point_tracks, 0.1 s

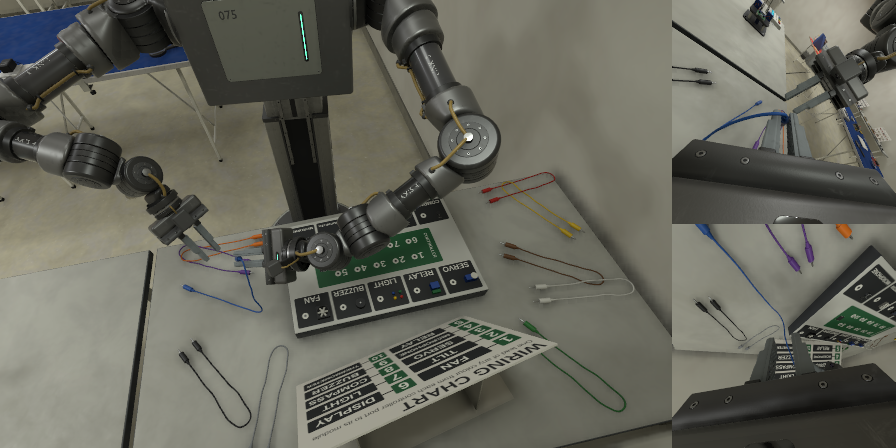R -285 61 781, 52 74 43, 61 -67 42, 22. L -204 75 747, -92 10 37, -9 -99 5, 10. Base. Camera 831, -6 -57 -82
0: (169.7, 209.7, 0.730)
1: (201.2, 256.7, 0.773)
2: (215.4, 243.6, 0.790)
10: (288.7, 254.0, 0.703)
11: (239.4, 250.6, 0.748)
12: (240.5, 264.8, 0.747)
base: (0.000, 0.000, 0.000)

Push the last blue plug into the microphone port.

0: (157.9, 222.8, 0.725)
1: (187.2, 265.3, 0.792)
2: (200.2, 251.5, 0.811)
10: (288.9, 254.2, 0.702)
11: (239.7, 253.2, 0.747)
12: (240.4, 262.6, 0.746)
